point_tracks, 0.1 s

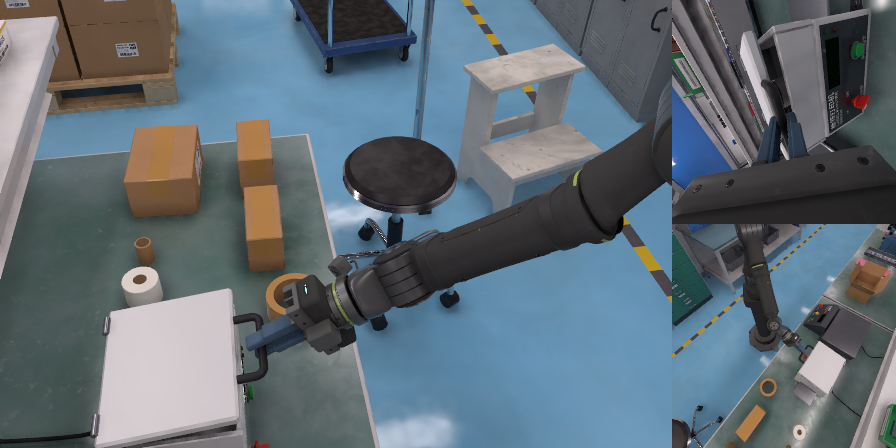R -104 164 912, -87 45 21, 47 60 65, 12. Camera 1722, 0 -74 -68
0: (335.1, 306.7, 0.887)
1: (251.8, 338.3, 0.902)
2: (264.5, 349.5, 0.923)

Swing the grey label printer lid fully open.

0: (333.4, 298.0, 0.875)
1: (249.6, 330.5, 0.891)
2: (260.8, 340.7, 0.909)
